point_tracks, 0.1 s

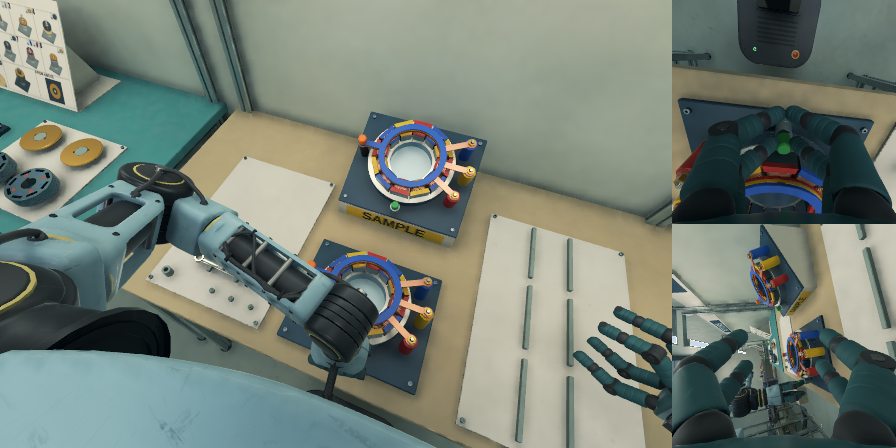R 383 164 449, -54 -52 66, 15 71 68, 69, tips 19 -43 131, 19 43 131, -19 42 131, -19 -42 131. L 6 235 549, 0 55 83, -96 -22 15, 0, tips 19 9 129, 19 -6 128, -19 -13 130, -19 14 130. Base. Camera 1530, 0 -55 -83
0: (715.7, 415.4, 0.369)
1: (617.5, 322.4, 0.418)
2: (590.2, 351.4, 0.479)
3: (0.019, -0.043, 0.131)
4: (0.019, 0.043, 0.131)
5: (-0.019, 0.042, 0.131)
6: (-0.019, -0.042, 0.131)
10: (339.6, 341.1, 0.449)
11: (333.2, 355.7, 0.550)
12: (344.2, 359.0, 0.547)
13: (0.019, 0.009, 0.129)
14: (0.019, -0.006, 0.128)
15: (-0.019, -0.013, 0.130)
16: (-0.019, 0.014, 0.130)
base: (0.000, 0.000, 0.000)

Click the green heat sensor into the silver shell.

0: (715.6, 415.2, 0.369)
1: (617.4, 322.3, 0.418)
2: (590.1, 351.4, 0.479)
6: (-0.019, -0.043, 0.131)
10: (339.7, 341.7, 0.453)
11: (333.3, 356.1, 0.555)
12: (344.3, 359.4, 0.552)
15: (-0.019, -0.006, 0.128)
16: (-0.019, 0.006, 0.127)
